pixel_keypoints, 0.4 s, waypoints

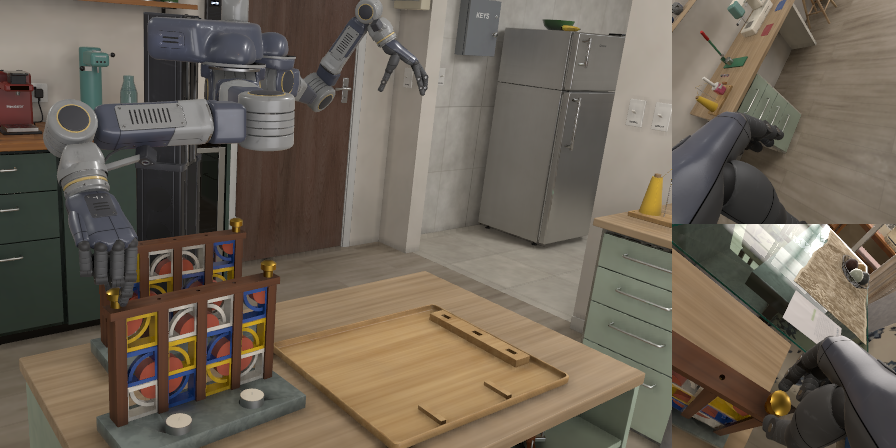R -304 93 926, -7 96 28, 64 26 -73, 16, tips 16 26 124, 15 69 125, 7 44 75, -9 40 68, -20 39 61. L 188 -383 1903, -8 96 28, -99 -10 6, 96, tips 15 12 123, 21 -106 124, 4 -106 125, -13 -107 122, -28 -104 102. Base. Camera 604, 7 -96 -28

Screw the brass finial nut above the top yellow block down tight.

R279474500277594495284602504t482509500i517492500m500500499r500500500l499500499 L569234500t500500500
